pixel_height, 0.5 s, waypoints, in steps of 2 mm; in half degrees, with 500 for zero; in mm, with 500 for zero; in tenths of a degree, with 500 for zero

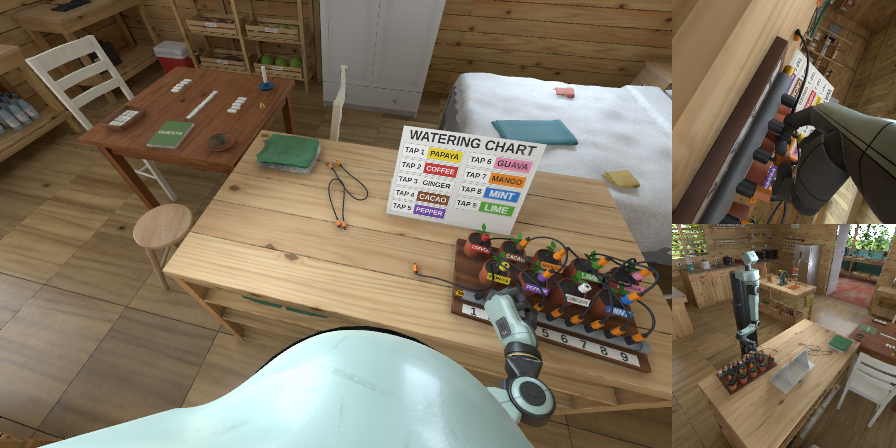R 480 668 274, 80 20 56, -56 -5 83, 0, tips 21 43 129, 35 67 132, 8 54 76, -13 52 67. Base. Camera 1575, 0 79 61, 100 0 0

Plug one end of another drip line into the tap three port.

R520298451498500498500t503509495i492490493m500500500r500499501 B500500500
